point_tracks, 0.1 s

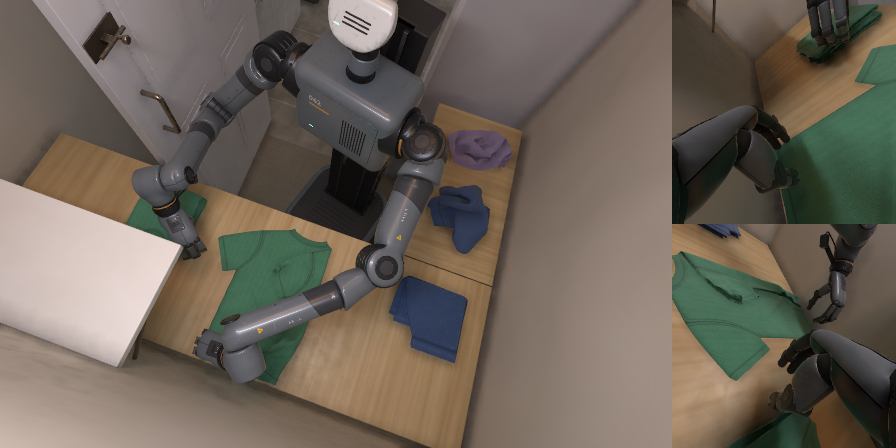R -396 46 1022, -9 33 94, 44 86 -26, 40, tips 17 18 124, 26 75 124, 6 75 125, -15 76 121. L -297 310 945, -6 34 94, 96 27 -3, 40, tips 17 -19 123, 26 -75 124, 6 -75 125, -15 -75 121. Base. Camera 1887, 8 -33 -94
0: (182.1, 225.5, 0.910)
1: (191.8, 230.0, 1.030)
2: (198.9, 248.5, 1.015)
3: (0.017, 0.018, 0.124)
4: (0.026, 0.075, 0.124)
5: (0.006, 0.075, 0.125)
6: (-0.015, 0.076, 0.121)
10: (209.4, 339.7, 0.833)
11: (232.5, 344.5, 0.944)
12: (210.7, 338.1, 0.946)
13: (0.017, -0.019, 0.123)
14: (0.026, -0.075, 0.124)
15: (0.006, -0.075, 0.125)
16: (-0.015, -0.075, 0.121)
base: (0.000, 0.000, 0.000)

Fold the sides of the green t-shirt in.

0: (182.1, 225.5, 0.910)
1: (191.7, 230.0, 1.030)
2: (198.9, 248.5, 1.015)
4: (0.026, 0.074, 0.124)
10: (208.9, 339.2, 0.832)
11: (231.5, 343.9, 0.944)
12: (209.2, 337.9, 0.945)
13: (0.017, -0.018, 0.123)
15: (0.006, -0.076, 0.125)
16: (-0.016, -0.075, 0.121)
